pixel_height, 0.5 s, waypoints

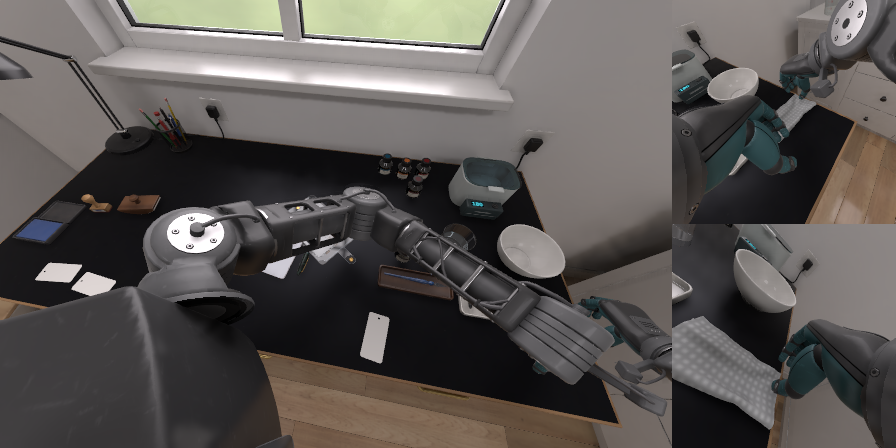R 572 556 90, 16 98 8, 25 -12 96, 32, tips 15 23 124, 21 70 125, 4 70 125, -12 69 121. L 390 490 21, 20 90 -39, -69 -16 -70, 34, tips 15 -22 124, 21 -72 125, 4 -72 125, -13 -72 121. Base. Camera 583, 0 84 54, 100 0 0

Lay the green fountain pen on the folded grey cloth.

R601322063511498497498t500500500i500500500m500500500r500501500 L541355093500500500499t500501500i500500500r500500500 B500500500
